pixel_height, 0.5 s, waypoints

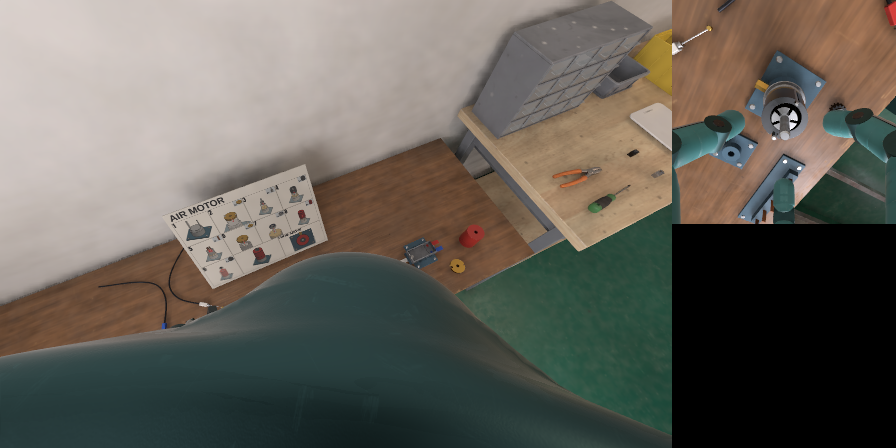R -339 804 32, 0 100 0, 44 -1 -90, 69, tips 0 -43 153, 37 21 152, -37 22 152. Base. Camera 948, 0 90 44, 100 0 0

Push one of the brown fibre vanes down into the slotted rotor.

R181384147500434501501t500500500i500501500m500500500 B500500500
